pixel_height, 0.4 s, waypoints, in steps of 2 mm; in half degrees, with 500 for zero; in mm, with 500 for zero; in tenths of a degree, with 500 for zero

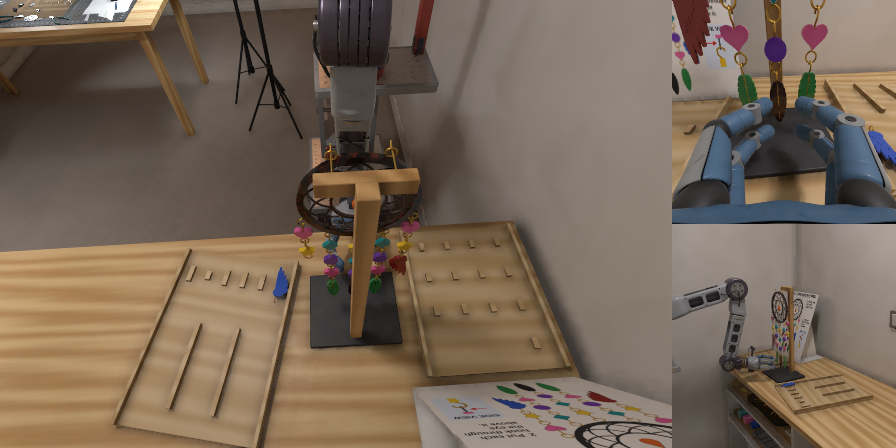R 16 657 334, -4 15 -99, -100 -1 4, 24, tips 19 -20 147, 18 20 146, -18 20 146, -18 -20 147. Base. Camera 1551, -2 83 56, 100 2 0

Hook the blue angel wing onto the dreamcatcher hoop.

R328258449524499495494t500503499i500498500m500498500r500503500 B500500500
